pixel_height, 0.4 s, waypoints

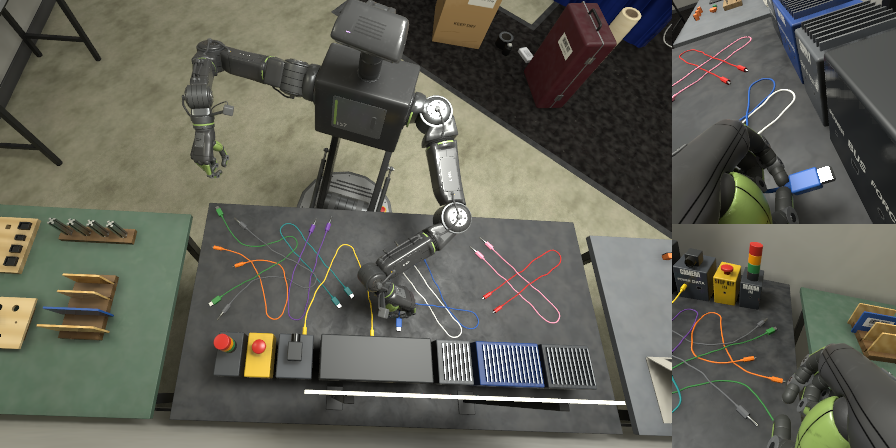R -289 1028 616, 35 93 -14, -35 -1 -94, 4, tips 17 33 106, 18 61 108, 6 44 74, -10 40 66, -21 39 59. L 266 1210 209, 1 93 -37, -100 -1 -6, 0, tips 17 -38 106, 19 -52 108, 7 -45 63, -10 -43 56, -22 -42 51. Base. Camera 1258, 5 92 40, 100 -6 0

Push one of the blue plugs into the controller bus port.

R222169230500500500500t500500500i500500500m500500500r500500500l500500500 L398318046507497504500t501495498i501506497m500500501r500501500l501500500
